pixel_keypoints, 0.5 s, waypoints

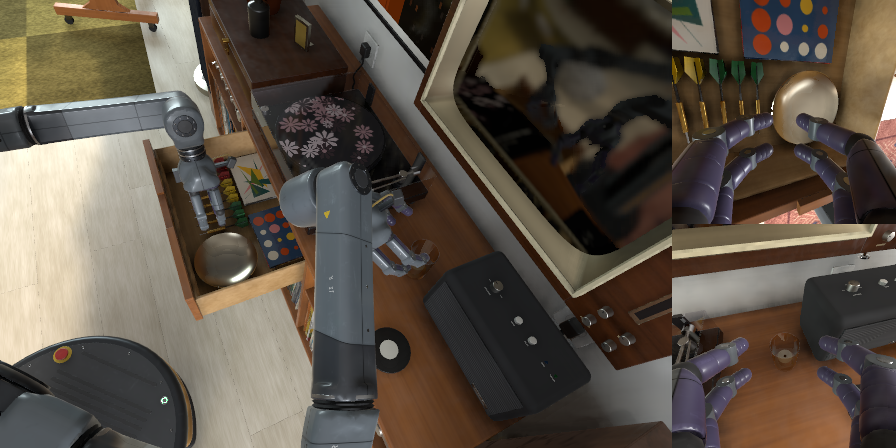R 141 28 778, 68 26 68, 19 84 -51, 89, tips 22 -54 176, 22 54 176, -22 54 176, -22 -55 176. L -323 -18 982, 1 77 63, 44 57 -70, 28, tips 22 24 176, 22 -24 176, -22 -24 176, -22 24 176. Camera 965, 14 -53 -84

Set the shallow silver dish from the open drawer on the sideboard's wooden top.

R527511539556497536570568534t500500500i500501500m500501500r500500500 L365442531379505531375492525i500499500m500499500r500501500
